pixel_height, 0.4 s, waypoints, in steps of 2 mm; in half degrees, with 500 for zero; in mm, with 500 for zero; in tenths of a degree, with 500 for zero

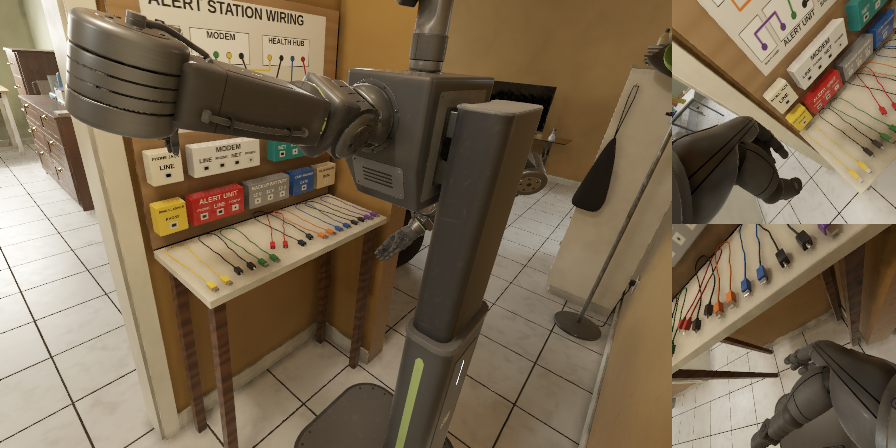R 202 568 988, -61 33 -72, -38 68 63, 81, tips 13 -10 103, 18 89 104, 3 89 105, -11 90 102, -24 88 86. L -316 195 697, 11 99 -8, 62 -13 -77, 16, tips 12 -19 104, 13 -59 105, 5 -37 62, -8 -34 56, -18 -33 50. Base. Camera 1386, 3 44 90, 100 -7 0

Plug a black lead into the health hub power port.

R384249410 L170148595500500500499t500500500i500500500m500500500r500500501l500499500 B503482500
